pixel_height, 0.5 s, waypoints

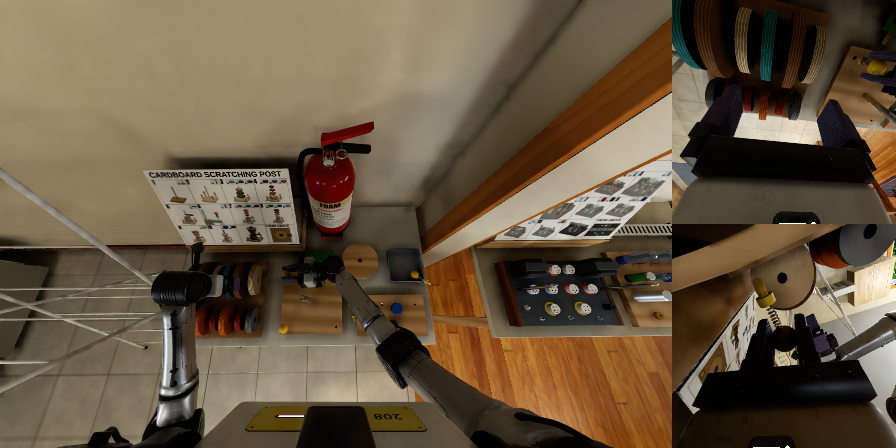R -175 804 120, -99 15 -8, 5 -17 -98, 27. L -347 683 72, -1 99 14, 100 0 1, 94. Base. Head 0 69. Camera 872, 0 93 36, 100 0 0

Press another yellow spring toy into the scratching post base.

R286274061500500500473 L218284189 B500500500 E501500
